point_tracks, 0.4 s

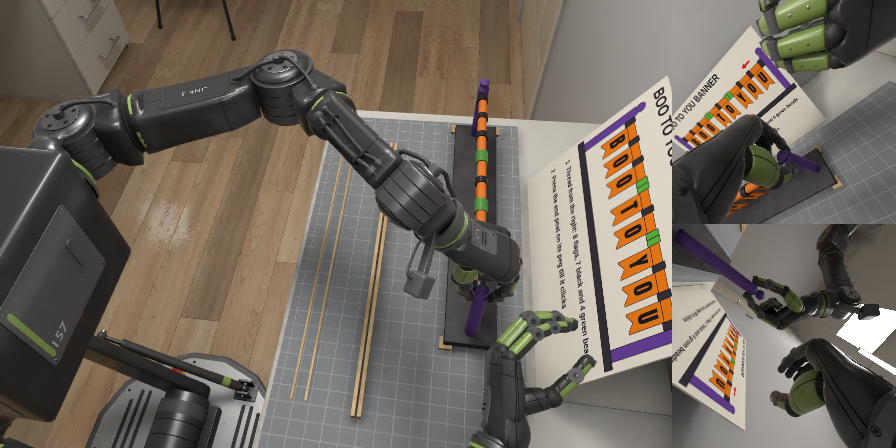R 264 137 627, 90 -43 9, -43 -84 32, 28, tips 15 25 125, 21 69 125, 4 69 125, -13 68 122, -28 69 110. L 204 97 779, 9 56 83, -98 -8 16, 8, tips 18 -30 125, 18 -61 126, 7 -45 63, -10 -43 55, -22 -42 51. Base. Camera 844, -7 -58 -81
0: (476.5, 394.1, 0.616)
1: (582.7, 365.2, 0.619)
2: (558.2, 325.9, 0.634)
3: (0.015, 0.025, 0.125)
4: (0.021, 0.069, 0.125)
5: (0.004, 0.069, 0.125)
6: (-0.013, 0.068, 0.122)
7: (-0.028, 0.069, 0.110)
10: (493.4, 247.8, 0.680)
11: (470.9, 291.6, 0.781)
12: (491.2, 293.7, 0.777)
13: (0.018, -0.030, 0.125)
14: (0.018, -0.061, 0.126)
15: (0.007, -0.045, 0.063)
16: (-0.010, -0.043, 0.055)
17: (-0.022, -0.042, 0.051)
base: (0.000, 0.000, 0.000)

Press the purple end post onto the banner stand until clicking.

0: (476.2, 394.2, 0.616)
1: (588.5, 375.1, 0.615)
2: (552.1, 316.6, 0.638)
3: (0.015, 0.013, 0.124)
4: (0.021, 0.080, 0.125)
5: (0.004, 0.081, 0.126)
6: (-0.013, 0.081, 0.122)
7: (-0.028, 0.083, 0.109)
10: (493.6, 247.2, 0.679)
11: (461.8, 290.2, 0.782)
12: (500.8, 294.1, 0.773)
13: (0.016, -0.010, 0.124)
14: (0.017, -0.081, 0.125)
15: (0.007, -0.045, 0.069)
16: (-0.010, -0.041, 0.061)
17: (-0.021, -0.039, 0.054)
